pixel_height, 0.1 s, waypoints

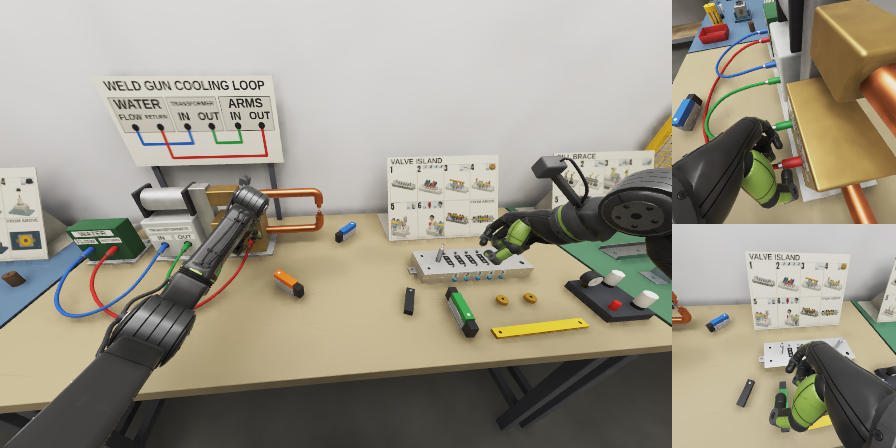R 298 305 348, -50 86 6, 36 15 92, 19, tips 17 23 106, 17 71 108, 6 44 74, -10 40 66, -22 39 59. L -278 444 551, 12 87 48, 94 -25 21, 19, tips 16 -24 106, 17 -71 108, 6 -44 73, -10 -41 64, -22 -40 58. Base. Head -4 34. Camera 519, 0 56 83, 100 0 0

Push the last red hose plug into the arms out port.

R481251213500501500501t500500500i499500500m500500500l501500500 L238234135500521500501t500500500i500499500m500500501r500500501l500500501 B500500500 E504499
